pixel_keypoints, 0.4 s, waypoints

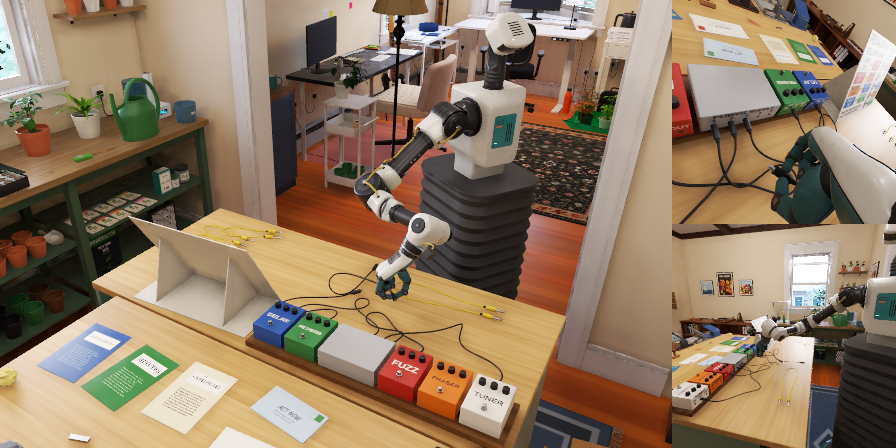R 159 209 1598, 10 91 40, -99 14 -7, 1, tips 18 35 107, 19 56 108, 6 45 63, -10 43 56, -22 41 51. Base. Camera 1051, 0 -88 -48

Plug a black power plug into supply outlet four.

R548557500555613499550615500t501510495i502490494m500500501r500500500l500500500 B500500500
